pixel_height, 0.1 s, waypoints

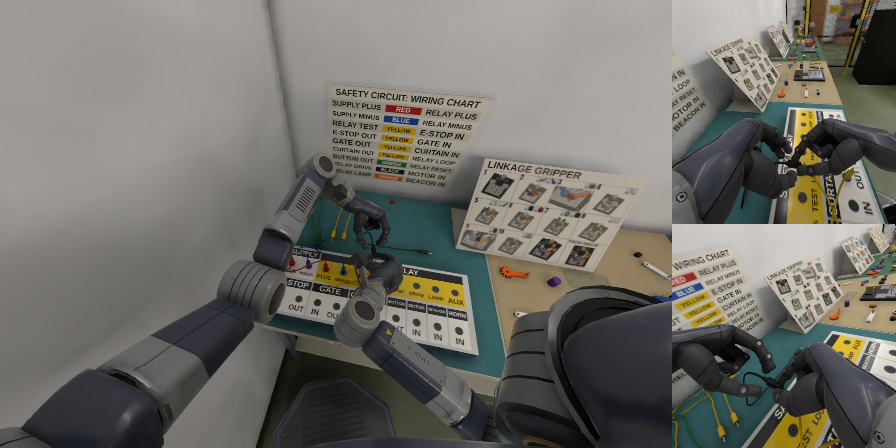R 105 563 334, -19 58 79, 97 0 23, 1, tips 16 36 124, 16 58 126, 7 45 63, -10 43 56, -22 41 51. L 97 537 361, 13 84 -52, -97 0 -24, 24, tips 15 -27 124, 24 -66 125, 6 -66 126, -10 -40 66, -21 -39 60. Base. Head -11 52. Camera 707, 0 78 62, 100 0 0

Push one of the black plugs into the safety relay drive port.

R375256145500500500499t501509497i501491497m500499501r500500500l501499501 L372245159500500500493t500497500i500504500m500505499r500500500l500500499 B500500500 E500500
